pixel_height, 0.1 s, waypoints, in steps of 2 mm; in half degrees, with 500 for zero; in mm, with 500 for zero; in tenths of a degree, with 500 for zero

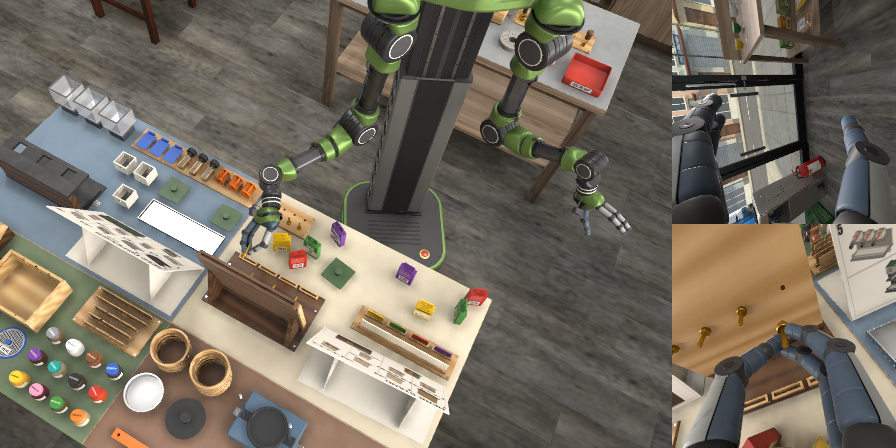R -144 1644 819, -47 49 -74, -71 29 64, 0, tips 0 -6 144, 12 9 147, -12 2 145. L 974 1541 880, 55 50 -67, -31 87 38, 126, tips 0 75 145, 12 -74 147, -12 -74 147. Base. Camera 2602, 7 87 49, 100 -8 0

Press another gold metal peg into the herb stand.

R234259477486498520501t500509496i500486494m500496498 L604229530501501500500 B500500500
